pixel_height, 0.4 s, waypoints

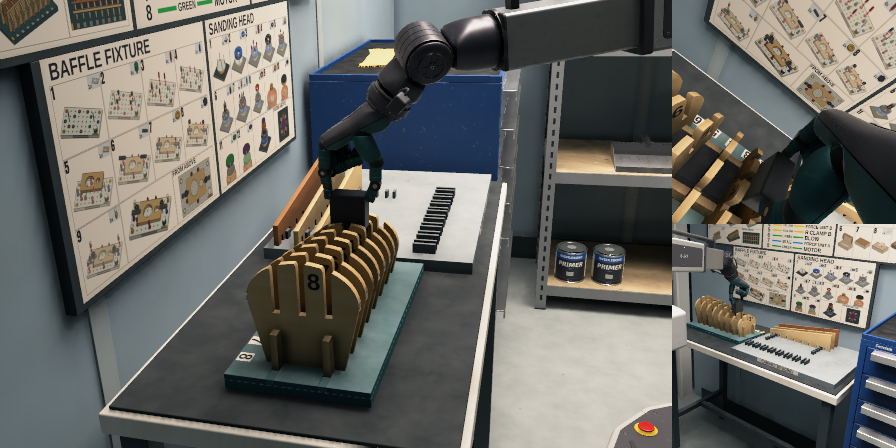R 4 338 1006, 1 100 -1, -95 1 30, 26, tips 14 13 122, 15 76 123, 7 32 70, -8 29 64, -17 31 56. Base. Camera 518, -1 36 93, 100 4 0

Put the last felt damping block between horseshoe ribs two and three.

R346194175500500500485t500516497i502480497m500500500r500499499l500500501 B500500500
